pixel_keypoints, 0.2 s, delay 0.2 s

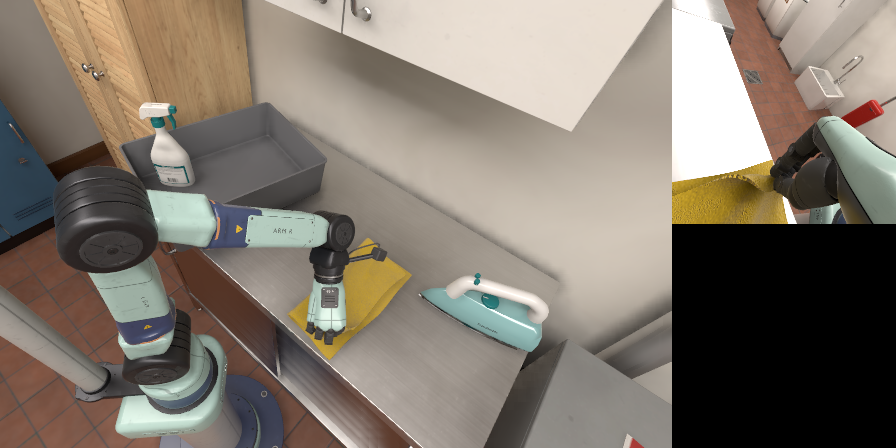R -8 235 780, -8 67 74, 4 74 -67, 0, tips 11 39 124, 21 49 125, 5 53 127, -13 47 122, -28 49 109. Camera 807, 8 -65 -76

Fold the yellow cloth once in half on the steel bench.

R500623507495657506495670506t508529486i498484493m500489494r500500500l500501500
